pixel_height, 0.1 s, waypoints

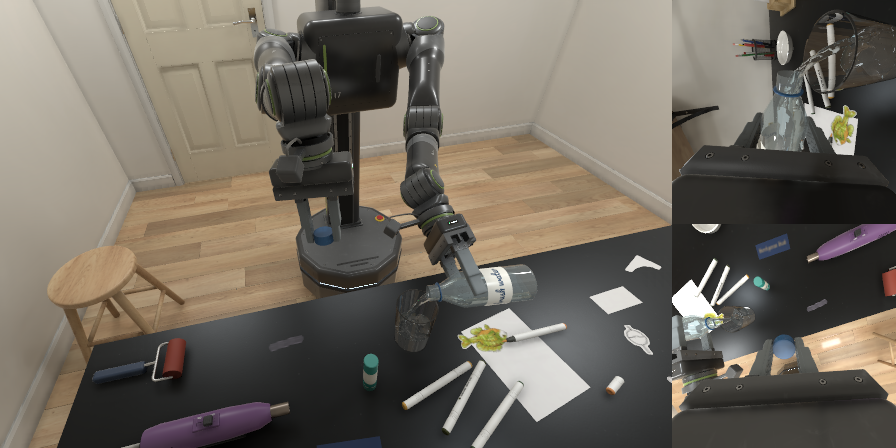R -33 343 378, 9 98 -15, -99 10 5, 30. L 207 449 339, 26 40 -88, 0 91 41, 58. Camera 594, -3 65 76, 100 4 0

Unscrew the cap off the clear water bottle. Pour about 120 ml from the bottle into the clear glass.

R322232251501500500494 L469291145500500500494
